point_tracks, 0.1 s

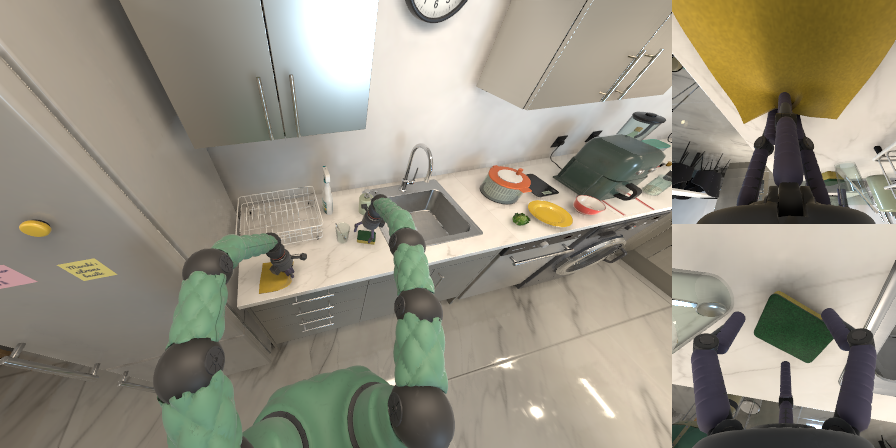R 149 48 1159, -17 57 80, 63 -56 53, 92. L -209 229 1034, 17 65 74, -56 -55 62, 16. Camera 940, 0 -67 -74
0: (370.7, 218.8, 1.063)
1: (357.6, 238.8, 1.130)
2: (369.8, 226.2, 1.189)
10: (280.7, 258.7, 0.946)
11: (288.1, 269.9, 1.045)
12: (291.5, 275.2, 1.023)

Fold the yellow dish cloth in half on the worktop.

0: (370.8, 218.8, 1.063)
1: (357.7, 238.8, 1.130)
2: (369.9, 226.2, 1.189)
10: (282.5, 258.7, 0.947)
11: (288.0, 270.3, 1.046)
12: (291.0, 275.2, 1.027)
